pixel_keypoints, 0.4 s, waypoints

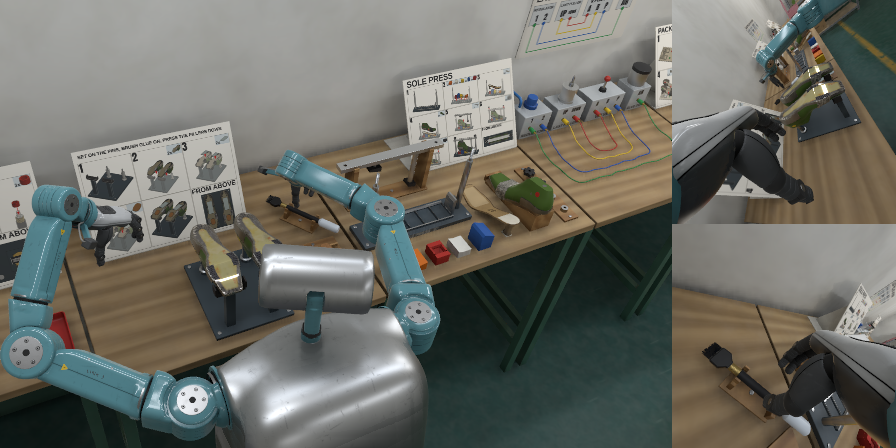R -95 -75 1963, -9 71 70, 46 -60 66, 47, tips 15 16 124, 21 78 125, 4 77 125. L -470 52 1509, -9 71 70, -62 51 -60, 85, tips 15 3 125, 21 -97 125, 4 -97 125. Base. Camera 1433, 9 -71 -70

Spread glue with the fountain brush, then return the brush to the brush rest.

R468421508461477510470459507t500505500i500498500m500498500 Lt500500500i500500500m500500500
